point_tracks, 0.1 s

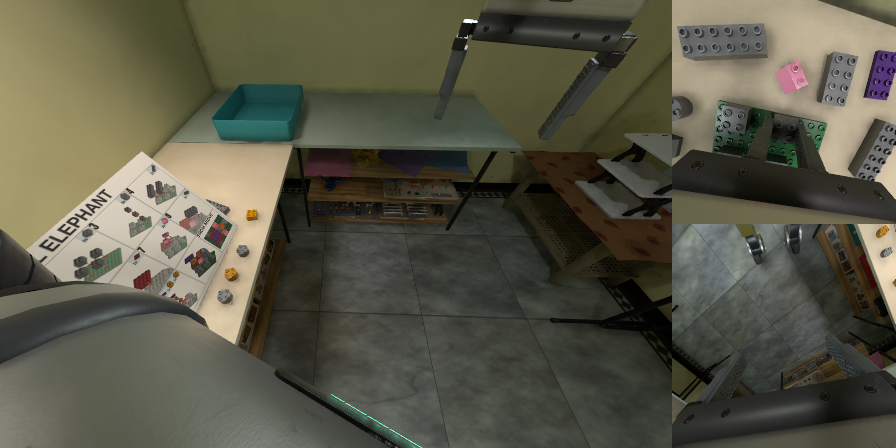R 193 -132 276, 0 64 77, -91 -32 27, 110. L -658 186 541, -17 63 75, 1 -77 64, 30. Base. Head 25 50. Camera 1345, 0 -64 -77
0: (570.5, -32.6, 0.184)
1: (553.8, 126.3, 0.258)
2: (437.5, 105.7, 0.293)
10: (18.4, 277.8, 0.451)
11: (70.8, 290.1, 0.557)
12: (54.3, 310.7, 0.525)
base: (0.000, 0.000, 0.000)
head: (0.437, 0.873)

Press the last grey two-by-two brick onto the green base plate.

0: (570.6, -32.6, 0.184)
1: (553.9, 126.3, 0.258)
2: (437.5, 105.7, 0.293)
10: (24.3, 280.0, 0.458)
11: (73.4, 293.2, 0.562)
12: (60.9, 309.6, 0.537)
